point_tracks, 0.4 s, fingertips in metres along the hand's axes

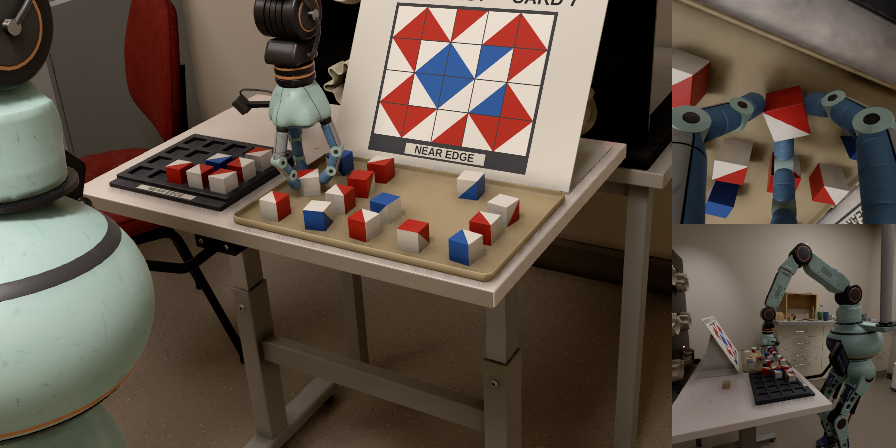R -45 -77 1395, 9 89 45, 67 -39 63, 35, tips 0 -26 147, 22 13 148, -22 13 148. Base. Camera 1312, -9 -89 -45
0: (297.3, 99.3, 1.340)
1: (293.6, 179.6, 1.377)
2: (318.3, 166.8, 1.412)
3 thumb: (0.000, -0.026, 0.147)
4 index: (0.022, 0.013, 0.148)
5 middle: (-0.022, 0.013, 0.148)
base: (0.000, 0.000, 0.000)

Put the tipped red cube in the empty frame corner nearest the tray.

0: (295.6, 90.9, 1.335)
1: (295.9, 170.0, 1.377)
2: (313.5, 160.8, 1.402)
3 thumb: (0.000, -0.021, 0.145)
4 index: (0.015, 0.009, 0.145)
5 middle: (-0.015, 0.009, 0.144)
